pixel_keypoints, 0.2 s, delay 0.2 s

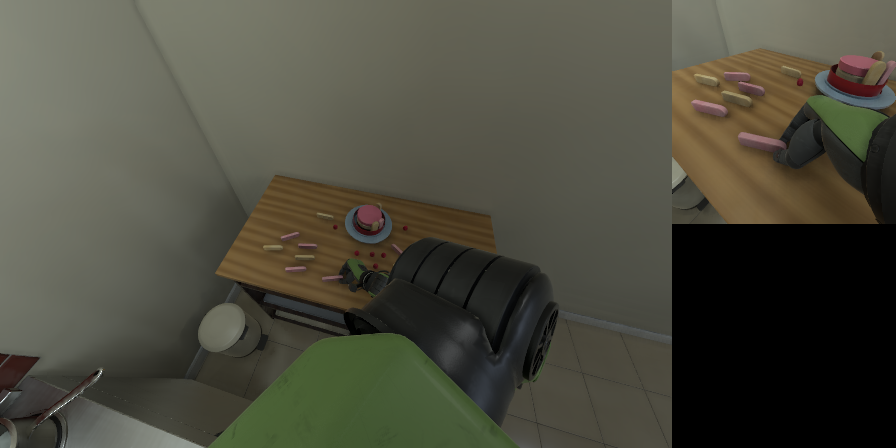R 21 197 834, -50 52 69, -5 -82 58, 3, tips 16 32 125, 16 57 126, 6 44 68, -10 41 60. Base. Camera 1689, 0 -58 -82

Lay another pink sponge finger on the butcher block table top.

R524552479506579479505565486t500491500i499510499m500500502r500500502
